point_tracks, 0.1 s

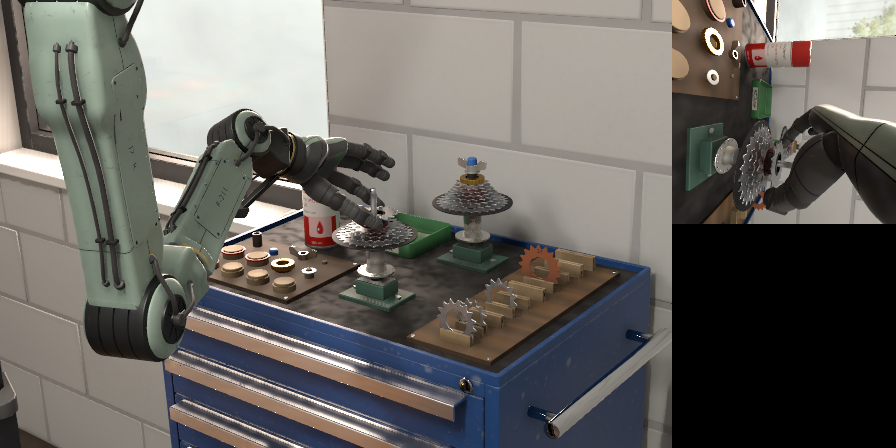R 58 -24 1639, 82 56 14, 12 -41 90, 100, tips 18 9 148, 27 95 150, 5 161 140, -19 155 133. Base. Camera 656, -5 -94 -33
0: (308.6, 162.4, 1.622)
1: (369.5, 223.5, 1.585)
2: (376.8, 192.1, 1.694)
3: (0.018, 0.009, 0.148)
4: (0.027, 0.095, 0.150)
5: (0.005, 0.161, 0.140)
6: (-0.019, 0.155, 0.133)
base: (0.000, 0.000, 0.000)

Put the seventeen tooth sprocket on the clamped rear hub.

0: (308.6, 164.5, 1.623)
1: (370.0, 223.5, 1.592)
2: (376.4, 196.1, 1.687)
3: (0.018, 0.014, 0.149)
4: (0.027, 0.089, 0.149)
5: (0.006, 0.160, 0.140)
